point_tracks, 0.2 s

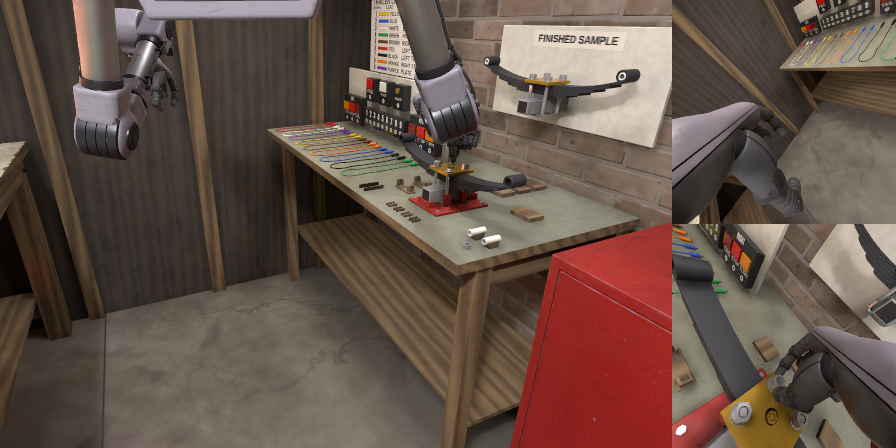R 343 -191 1297, -2 91 42, 64 -31 70, 4, tips 13 33 124, 22 59 125, 5 45 63, -12 43 56, -28 40 51. L -448 -307 1187, 0 91 42, 0 42 -91, 38, tips 15 -10 115, 24 -82 117, 5 -43 74, -11 -40 66, -27 -38 59. Base. Camera 1353, -1 -91 -41
0: (459.7, 114.4, 1.247)
1: (452.3, 157.4, 1.288)
2: (456.1, 155.7, 1.305)
3: (0.013, 0.033, 0.124)
4: (0.022, 0.059, 0.125)
5: (0.005, 0.045, 0.063)
6: (-0.012, 0.043, 0.056)
7: (-0.028, 0.040, 0.051)
10: (156.9, 57.8, 1.137)
11: (160.8, 108.2, 1.161)
12: (168.3, 104.2, 1.213)
13: (0.015, -0.010, 0.115)
14: (0.024, -0.082, 0.117)
15: (0.005, -0.043, 0.074)
16: (-0.011, -0.040, 0.066)
17: (-0.027, -0.038, 0.059)
base: (0.000, 0.000, 0.000)

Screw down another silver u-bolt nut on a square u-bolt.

0: (458.1, 114.7, 1.247)
1: (450.2, 157.1, 1.295)
2: (456.3, 156.5, 1.301)
3: (0.017, 0.046, 0.120)
4: (0.021, 0.048, 0.120)
6: (-0.012, 0.042, 0.057)
7: (-0.027, 0.040, 0.051)
10: (156.9, 57.7, 1.137)
11: (160.8, 108.1, 1.161)
12: (168.3, 104.2, 1.213)
13: (0.016, -0.010, 0.115)
